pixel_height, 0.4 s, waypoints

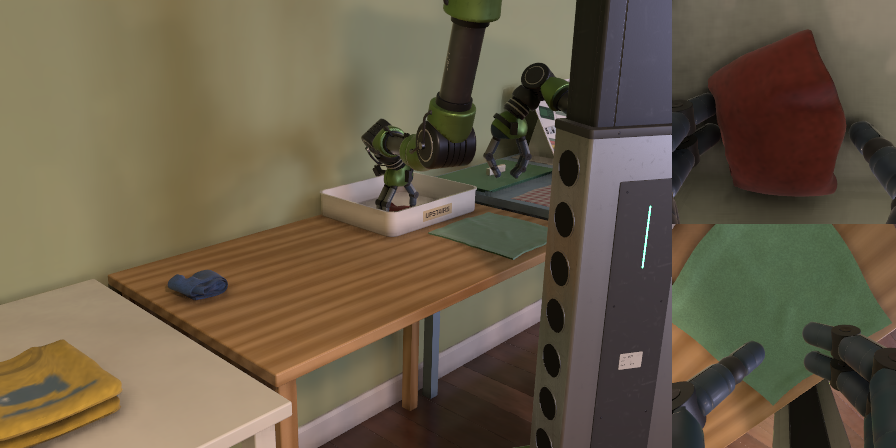R 429 427 1734, 0 100 0, 100 0 8, 27, tips 0 -22 146, 12 21 146, -12 21 146. L 160 564 1803, 0 100 0, 75 0 67, 91, tips 0 56 146, 12 -53 147, -12 -52 147. Base. Camera 589, 0 31 95, 100 1 0

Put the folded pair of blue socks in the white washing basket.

R505170162500500500501t500500500i500500500m500500500 L397213030500500500504t500501500i500498500m500497499 B500500500
